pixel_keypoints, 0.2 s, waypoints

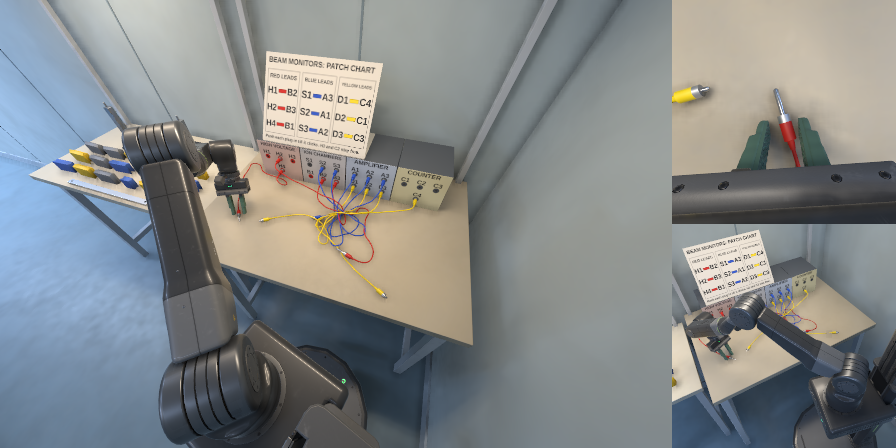R -376 -51 908, 6 90 43, -99 10 -7, 30. Base. Head -57 50. Camera 1532, 0 -64 -77

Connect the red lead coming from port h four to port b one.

R395434500405478499400479501 B500500500
